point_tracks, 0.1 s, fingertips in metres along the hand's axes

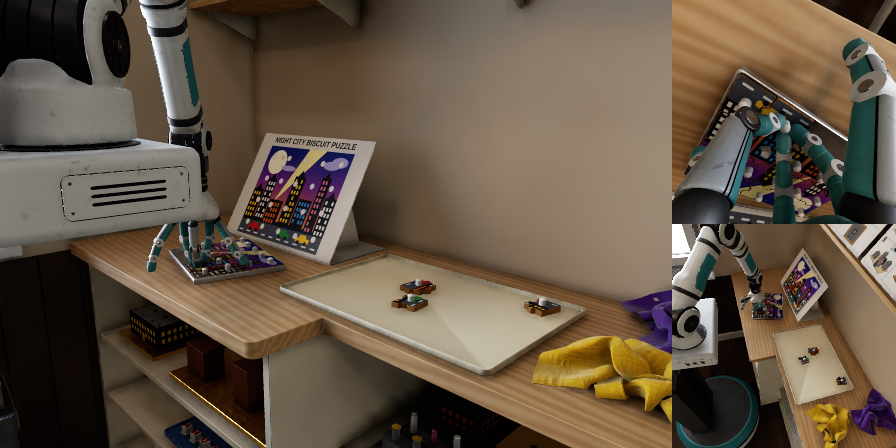R -294 76 1153, 0 97 23, -18 -23 96, 7, tips 0 -11 145, 89 -29 145, 7 10 146, -7 9 146, -98 -32 141. Base. Camera 371, 0 -97 -23
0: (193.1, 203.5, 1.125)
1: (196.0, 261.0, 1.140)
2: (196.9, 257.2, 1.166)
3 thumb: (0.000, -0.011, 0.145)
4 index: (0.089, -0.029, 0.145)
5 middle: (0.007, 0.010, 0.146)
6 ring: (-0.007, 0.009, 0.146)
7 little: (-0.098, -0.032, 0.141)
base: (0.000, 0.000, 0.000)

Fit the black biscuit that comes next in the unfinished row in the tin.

0: (193.1, 203.6, 1.125)
1: (196.1, 260.5, 1.143)
2: (196.7, 257.8, 1.162)
3 thumb: (0.000, -0.005, 0.142)
5 middle: (0.003, 0.005, 0.142)
6 ring: (-0.002, 0.006, 0.142)
7 little: (-0.099, -0.033, 0.140)
